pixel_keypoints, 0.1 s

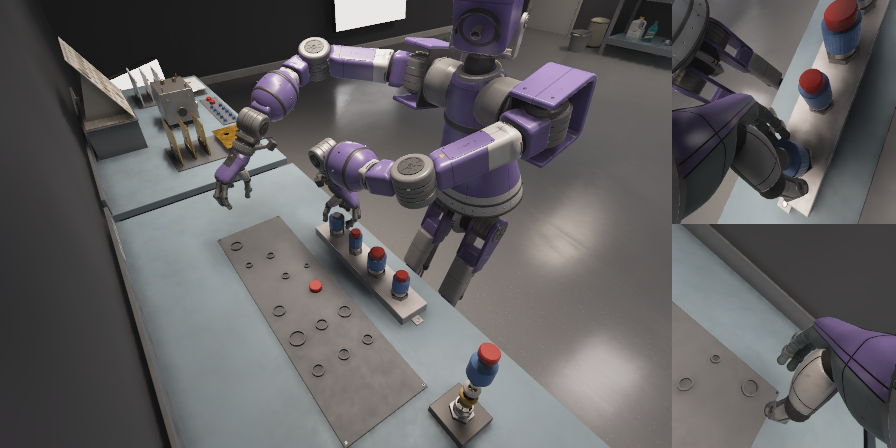R -286 -72 1057, 2 76 65, -72 46 -51, 50, tips 15 14 124, 24 80 126, 7 79 126, -10 40 66. L 5 -11 1110, -32 71 62, -95 -27 -18, 56, tips 20 -11 124, 24 -82 125, 5 -81 125, -10 -43 59. Base. Camera 789, -2 -76 -65

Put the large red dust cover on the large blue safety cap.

R392408500413453502390470498t500499500i500500500m500500500r500500500 L509440494490487494511490494t497499500i500501500m501499500r500501505 B500500500
